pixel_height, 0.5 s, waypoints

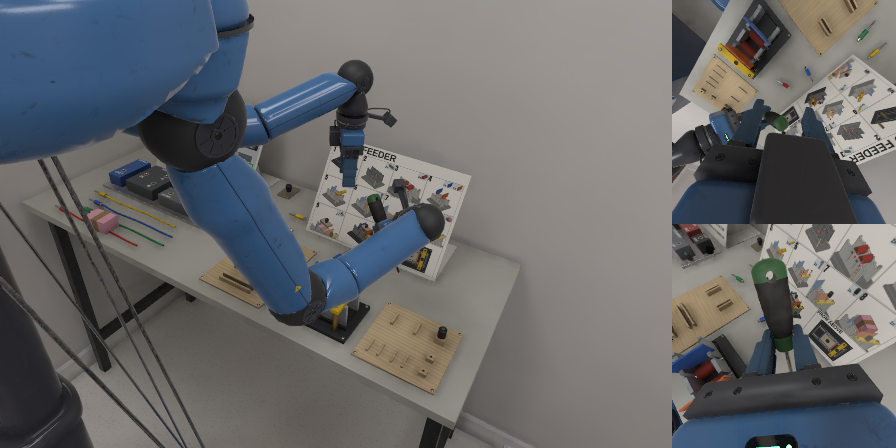R 153 660 947, -24 61 75, 89 -18 43, 27. L 55 531 971, 0 100 0, -8 0 100, 56. Base. Camera 855, 3 57 82, 100 -5 0

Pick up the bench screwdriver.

R362220205530518519473 L346174324 B500500500
